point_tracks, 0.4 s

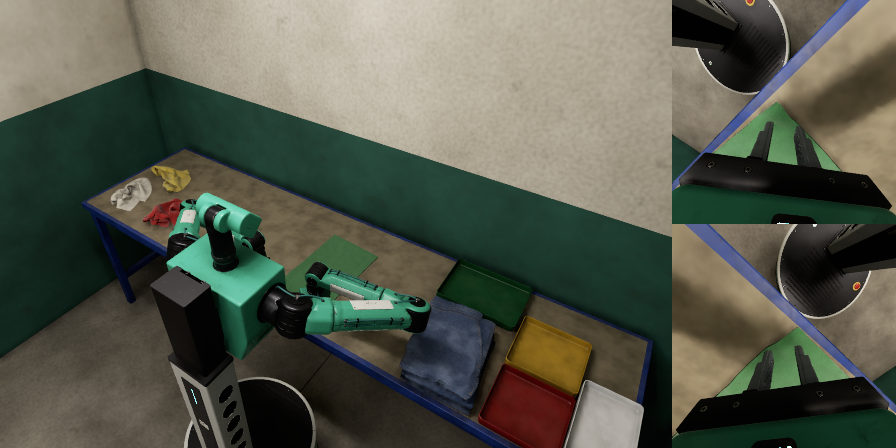R -91 333 1811, -11 72 68, -94 14 -30, 32. L -297 239 1926, 12 82 56, -2 -56 83, 31. Base. Camera 1470, 0 -78 -63
0: (314.3, 289.0, 1.729)
1: (318.1, 307.0, 1.819)
2: (305.4, 309.6, 1.803)
10: (257.2, 258.0, 1.859)
11: (264.0, 276.4, 1.947)
12: (262.7, 284.6, 1.905)
base: (0.000, 0.000, 0.000)

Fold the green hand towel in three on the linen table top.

0: (308.3, 290.0, 1.733)
1: (313.6, 307.0, 1.825)
2: (302.3, 312.6, 1.802)
10: (258.7, 261.8, 1.849)
11: (265.9, 279.1, 1.941)
12: (261.3, 287.6, 1.903)
